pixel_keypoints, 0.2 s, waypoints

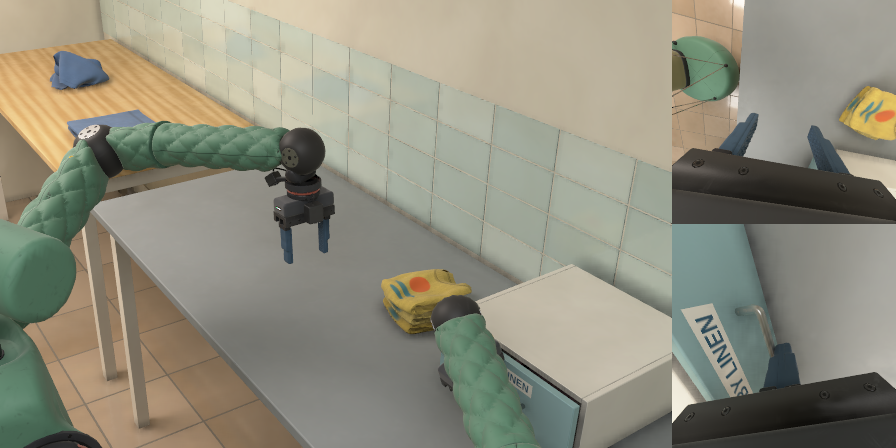R 265 316 1497, 30 74 60, -77 56 -30, 0. L -59 54 1620, 2 91 41, 83 -25 50, 70. Base. Camera 1020, 1 -89 -45

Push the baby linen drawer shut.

R631692501648750501641760501 L467455499488530499450548500 B500500500
